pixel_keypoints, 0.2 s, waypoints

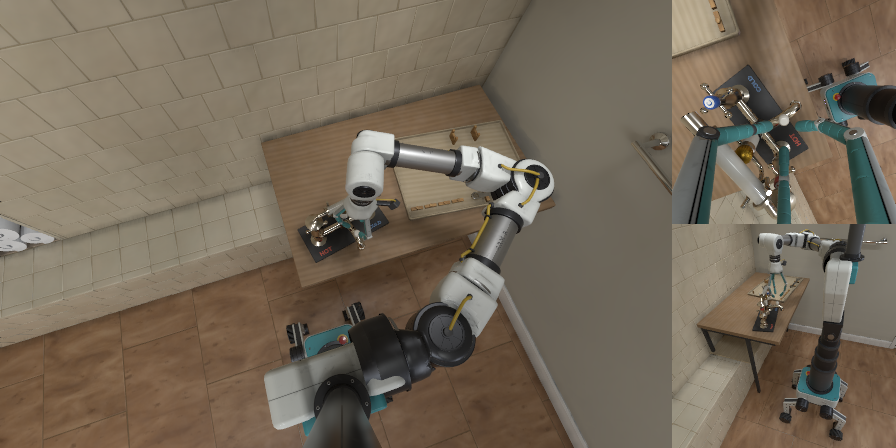R 62 6 918, 1 36 93, -58 76 -29, 37, tips 0 -25 200, 21 12 200, -21 12 200. Base. Camera 1816, 0 -36 -93

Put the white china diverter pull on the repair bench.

R521489562523503553514520557t500500500i500500500m500500500 B500501500
